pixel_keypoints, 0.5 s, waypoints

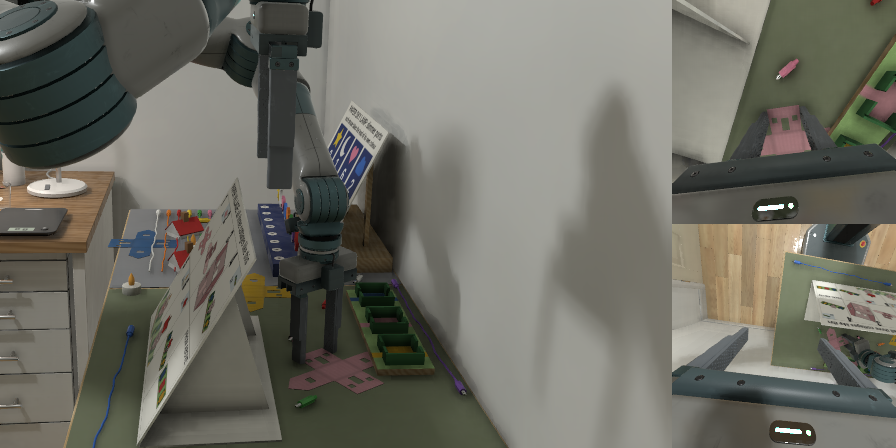R -67 -68 879, -5 95 29, -16 -30 94, 128. L -35 209 1359, -5 95 30, 75 -16 64, 57. Base. Camera 1412, 5 -95 -29

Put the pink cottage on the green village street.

R440236500 L462588493472678496447701489 B500500500
